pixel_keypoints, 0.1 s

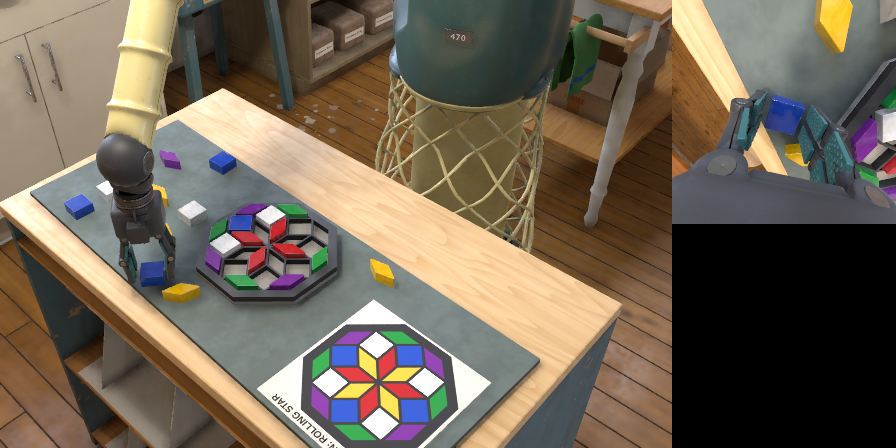R -326 72 1351, 1 75 66, 99 -11 10, 54. Base. Camera 987, -1 -75 -66

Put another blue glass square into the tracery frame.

R303482500301562501329557499 B500500500
